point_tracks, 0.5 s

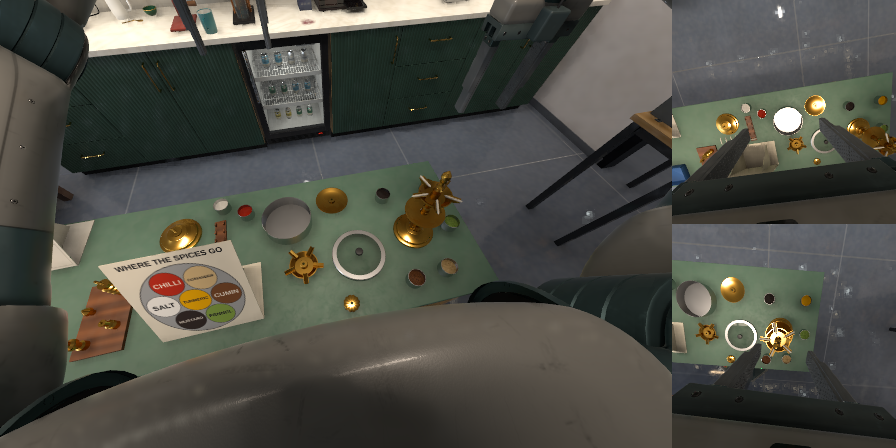R 308 -255 470, 0 50 86, 99 -13 8, 83. L -218 -390 484, 0 50 87, 98 -18 11, 128. Base. Head -12 60. Camera 765, 0 -50 -87
0: (523.5, 30.3, 0.367)
1: (458.6, 103.7, 0.466)
2: (504.5, 99.5, 0.475)
10: (206.3, -42.1, 0.380)
11: (268.5, 39.4, 0.492)
12: (198.2, 46.0, 0.476)
base: (0.000, 0.000, 0.000)
head: (-0.211, 1.045)

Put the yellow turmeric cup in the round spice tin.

0: (498.9, 58.0, 0.478)
1: (461.1, 110.6, 0.582)
2: (478.2, 110.4, 0.583)
10: (206.4, -41.7, 0.381)
11: (268.5, 39.5, 0.492)
12: (198.3, 46.2, 0.477)
